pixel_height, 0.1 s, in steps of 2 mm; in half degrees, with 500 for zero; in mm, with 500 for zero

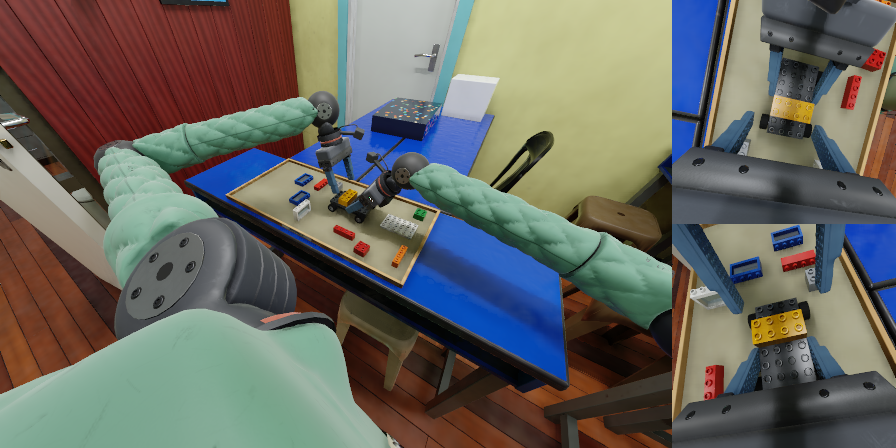R 62 429 555, -56 74 37, 55 0 83, 63. L 22 378 594, 27 95 -18, -55 0 -84, 80. Camera 1218, 0 68 73, 100 0 0

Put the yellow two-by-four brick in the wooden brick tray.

R355202394500500500490 L344185418499500499500
